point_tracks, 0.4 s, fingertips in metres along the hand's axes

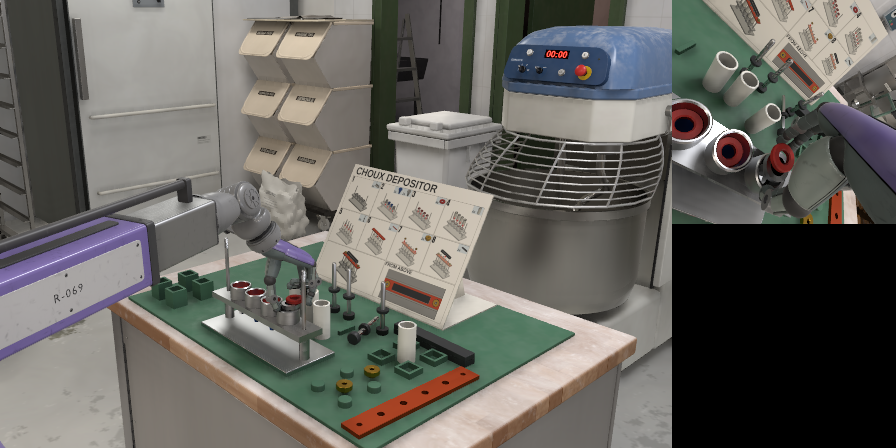R -83 146 1318, 4 99 16, 82 -13 56, 50, tips 15 14 122, 24 79 123, 6 79 123, -9 31 79, -18 32 70. Base. Camera 1550, 0 -95 -30
0: (288.2, 237.9, 1.299)
1: (275.3, 303.5, 1.298)
2: (306.9, 296.6, 1.338)
3 thumb: (0.015, 0.014, 0.122)
4 index: (0.024, 0.079, 0.123)
5 middle: (0.006, 0.079, 0.123)
6 ring: (-0.009, 0.031, 0.079)
7 little: (-0.018, 0.032, 0.070)
base: (0.000, 0.000, 0.000)

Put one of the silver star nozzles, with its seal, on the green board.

0: (293.5, 238.3, 1.305)
1: (279.9, 302.5, 1.304)
2: (305.5, 298.7, 1.337)
3 thumb: (0.015, 0.023, 0.121)
4 index: (0.023, 0.074, 0.123)
5 middle: (0.006, 0.072, 0.122)
6 ring: (-0.009, 0.030, 0.075)
7 little: (-0.018, 0.031, 0.068)
base: (0.000, 0.000, 0.001)
